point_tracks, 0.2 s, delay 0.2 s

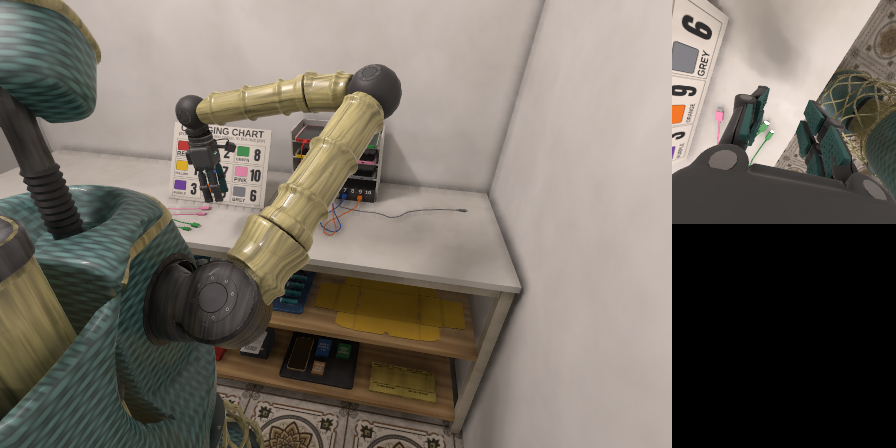R -354 -96 1052, 7 84 54, 1 54 -84, 48. Base. Camera 1392, 3 -84 -54
0: (204.0, 151.8, 0.988)
1: (218.0, 185.2, 1.081)
2: (211.8, 195.9, 1.023)
base: (0.000, 0.000, 0.000)

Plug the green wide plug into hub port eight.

0: (180.2, 164.8, 1.036)
1: (198.0, 196.4, 1.126)
2: (185.4, 206.8, 1.069)
